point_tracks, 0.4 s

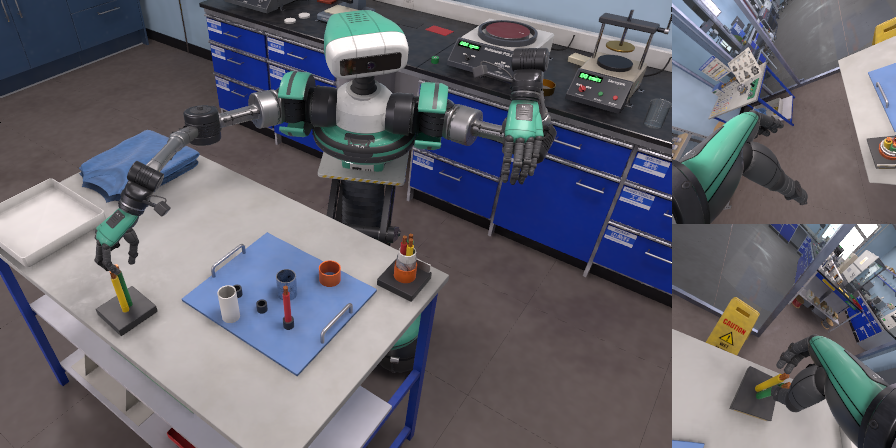R -507 95 1327, -3 79 61, -73 40 -56, 27, tips 15 26 124, 24 67 125, 6 67 125, -10 42 59, -22 41 53. L 379 -135 1235, 0 77 64, 19 -63 76, 96, tips 15 12 123, 21 -106 124, 4 -106 125, -13 -107 122, -28 -104 102. Base. Camera 1932, 0 -77 -64
0: (111.1, 222.8, 1.254)
1: (130.8, 258.6, 1.340)
2: (112.4, 267.2, 1.314)
3: (0.015, 0.026, 0.124)
4: (0.024, 0.067, 0.125)
5: (0.006, 0.067, 0.125)
6: (-0.010, 0.042, 0.059)
7: (-0.022, 0.041, 0.053)
10: (517.5, 113.4, 1.159)
11: (505.0, 148.1, 1.279)
12: (507.3, 176.7, 1.191)
13: (0.015, 0.012, 0.123)
14: (0.021, -0.106, 0.124)
15: (0.004, -0.106, 0.125)
16: (-0.013, -0.107, 0.122)
17: (-0.028, -0.104, 0.102)
base: (0.000, 0.000, 0.000)

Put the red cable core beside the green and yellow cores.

0: (154.9, 226.0, 1.247)
1: (172.5, 260.8, 1.335)
2: (154.0, 271.2, 1.305)
3: (0.015, 0.023, 0.124)
4: (0.023, 0.070, 0.125)
5: (0.006, 0.070, 0.125)
6: (-0.010, 0.041, 0.064)
7: (-0.021, 0.040, 0.059)
10: (517.4, 113.5, 1.158)
11: (504.9, 148.2, 1.279)
12: (507.2, 176.8, 1.191)
